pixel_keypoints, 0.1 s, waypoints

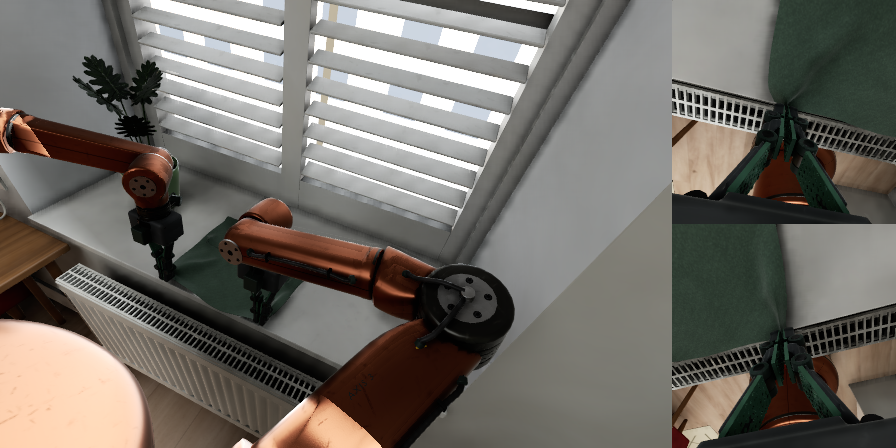R -174 212 724, -18 81 56, 92 34 -21, 3. L -424 121 778, -17 81 57, 91 35 -22, 2. Camera 693, 13 -75 -65

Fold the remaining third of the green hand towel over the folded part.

R420590467411646461422653459 L315522471324586463315579465
